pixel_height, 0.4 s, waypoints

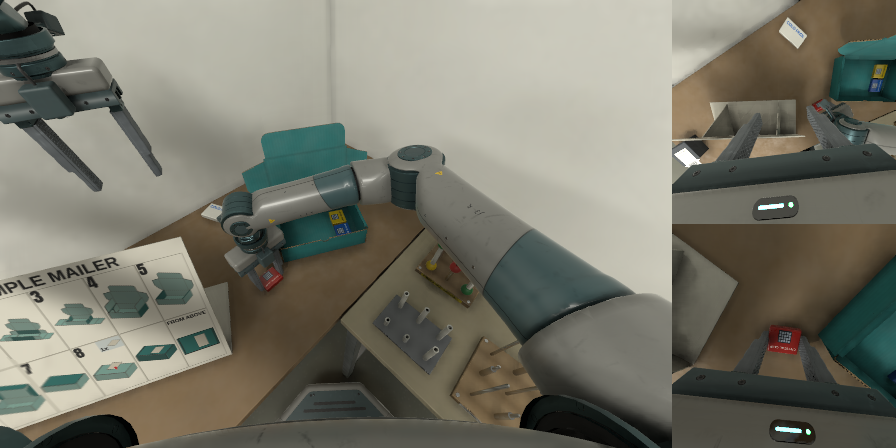R -181 610 316, 0 100 0, 68 0 74, 55. L -371 275 342, 0 100 0, 90 0 43, 84. Base. Head -2 50. Camera 627, 0 77 64, 100 0 0

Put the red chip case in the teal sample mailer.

R267270051501500500495 B500500500
